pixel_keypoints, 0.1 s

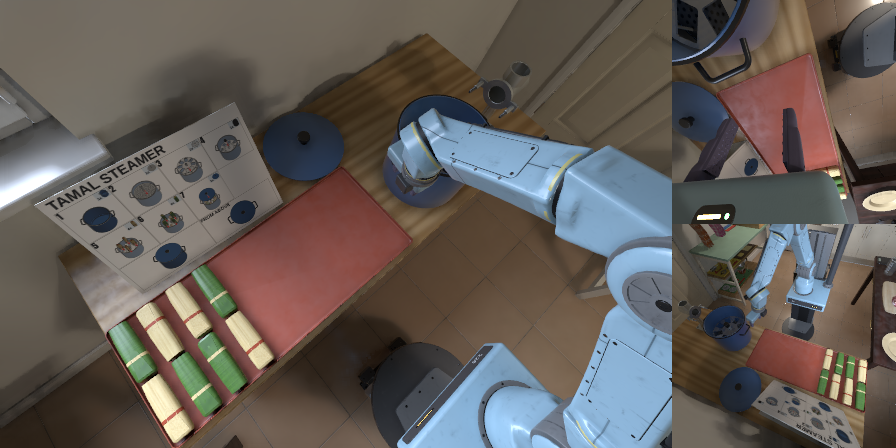R 165 -75 680, 9 27 96, 52 81 -27, 55. Base. Camera 1655, 8 -37 -93

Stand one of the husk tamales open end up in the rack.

R574435491553448492577486495 B500500500
